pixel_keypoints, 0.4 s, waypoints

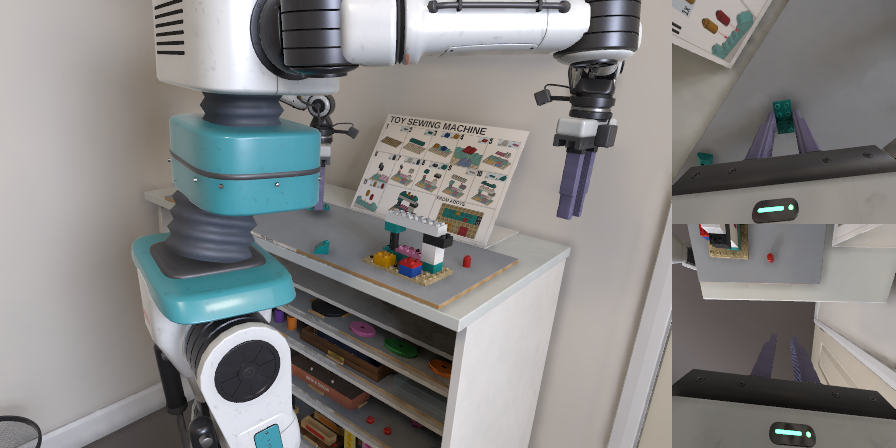R 426 -25 907, -5 95 30, 76 -16 63, 26. L -48 -55 1335, -4 95 31, 8 31 -95, 31. Base. Camera 395, 5 -95 -30

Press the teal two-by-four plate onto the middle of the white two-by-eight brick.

R744380500 L491375466489446477489443456
